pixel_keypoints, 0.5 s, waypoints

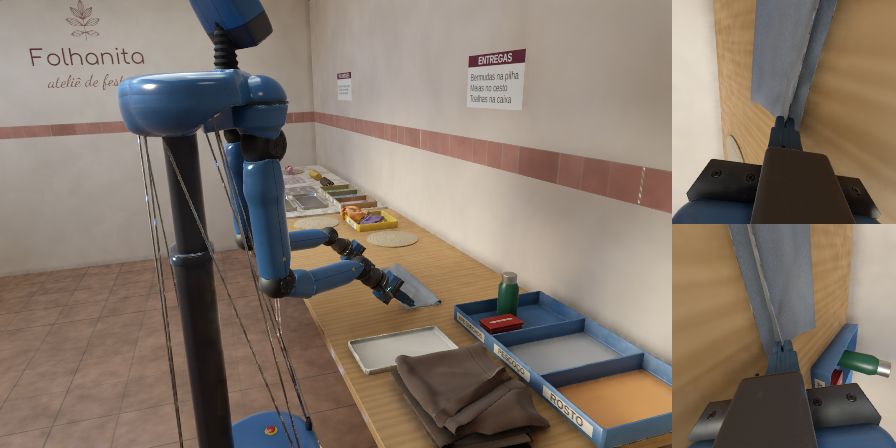R 243 257 1587, 76 53 39, 59 -81 -4, 2. L 139 167 1914, 75 54 39, -59 80 3, 2. Base. Camera 720, -4 -96 -28

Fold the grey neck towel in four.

R546590501569617501572614501 L510540500532564500533561500 B500500500
